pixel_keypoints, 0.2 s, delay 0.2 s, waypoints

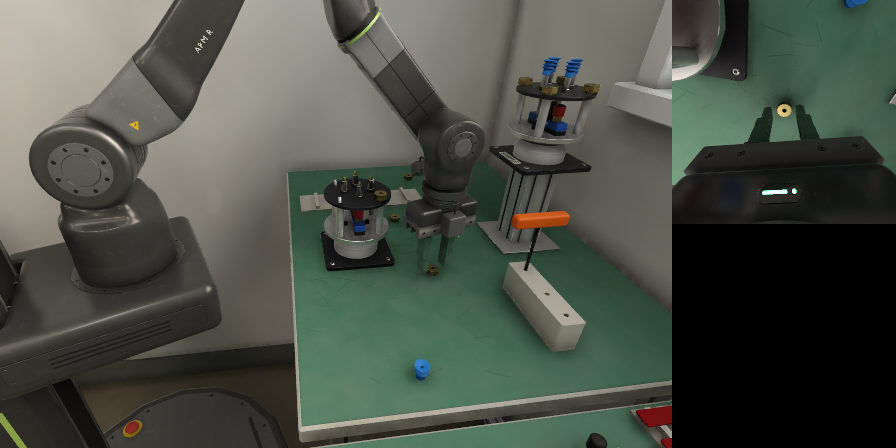R 174 66 694, 1 86 51, 93 -20 32, 34. Base. Camera 1259, -1 -86 -51

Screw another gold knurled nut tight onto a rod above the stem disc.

R605467502583561502608550501 B500500500
